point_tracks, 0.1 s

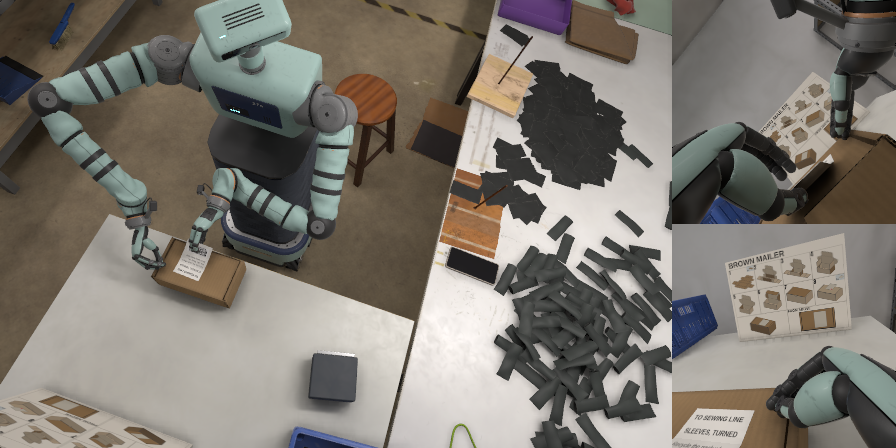R -477 109 1164, 66 64 40, -50 77 -41, 0, tips 11 42 102, 17 38 103, 3 41 103. L -386 62 1183, -29 89 35, 16 -32 93, 18, tips 13 -24 104, 18 -55 105, 4 -56 105. Base. Camera 1992, 10 -41 -91
0: (123.7, 235.5, 1.117)
1: (163.6, 260.0, 1.169)
2: (158.7, 265.9, 1.160)
3: (0.011, 0.042, 0.102)
4: (0.017, 0.038, 0.103)
5: (0.003, 0.041, 0.103)
10: (204.4, 206.4, 1.140)
11: (199.7, 242.9, 1.201)
12: (193.2, 247.9, 1.165)
13: (0.013, -0.024, 0.104)
14: (0.018, -0.055, 0.105)
15: (0.004, -0.056, 0.105)
base: (0.000, 0.000, 0.000)

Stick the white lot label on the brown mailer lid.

0: (124.3, 236.1, 1.121)
1: (164.1, 260.4, 1.173)
2: (159.3, 266.2, 1.165)
3: (0.017, 0.066, 0.087)
4: (0.016, 0.023, 0.094)
5: (0.004, 0.034, 0.099)
10: (204.5, 206.6, 1.140)
11: (199.5, 243.2, 1.199)
12: (193.5, 247.9, 1.165)
13: (0.013, -0.025, 0.104)
14: (0.018, -0.053, 0.105)
15: (0.004, -0.055, 0.105)
